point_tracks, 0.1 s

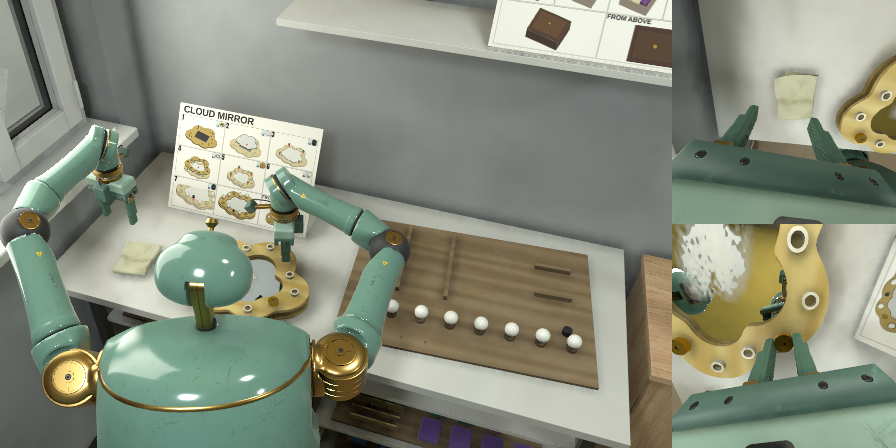R -126 72 1613, -2 76 65, -1 -65 76, 25. L -540 -23 1589, -2 76 65, 92 27 -30, 70. Base. Camera 1163, 2 -76 -65
0: (283.7, 214.9, 1.536)
1: (284.7, 257.5, 1.596)
2: (285.5, 245.5, 1.630)
10: (108.5, 174.9, 1.512)
11: (133.7, 218.6, 1.576)
12: (104.3, 209.1, 1.603)
base: (0.000, 0.000, 0.000)

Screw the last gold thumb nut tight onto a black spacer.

0: (283.7, 216.0, 1.538)
1: (284.9, 255.1, 1.608)
2: (285.3, 249.7, 1.623)
10: (108.6, 174.9, 1.512)
11: (133.7, 218.7, 1.576)
12: (104.4, 209.1, 1.603)
